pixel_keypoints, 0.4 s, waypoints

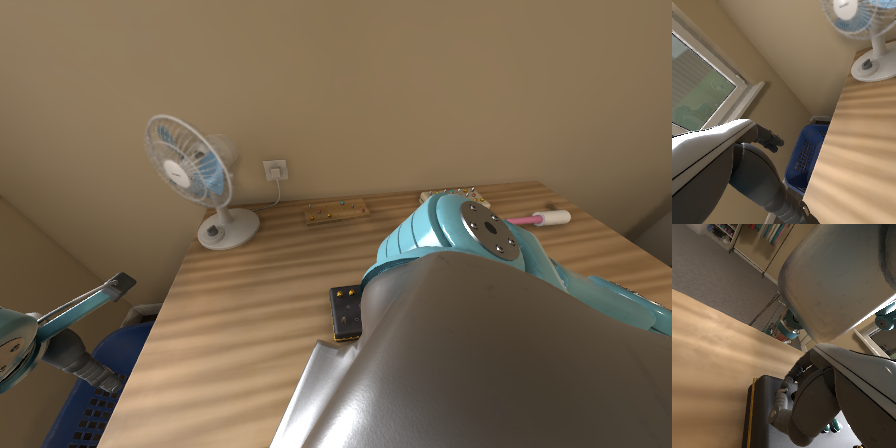R 193 208 537, -2 78 62, -38 57 -73, 1, tips 18 35 106, 18 57 108, 6 45 62. L -336 185 299, 0 75 67, 93 25 -28, 96, tips 15 12 123, 21 -106 124, 4 -106 125. Base. Head -68 42. Camera 563, 0 -75 -67

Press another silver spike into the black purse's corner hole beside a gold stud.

R595577491580622488580629497t500505497i502494497m500500500 L157645499276736499223680500 B500500500 E501500
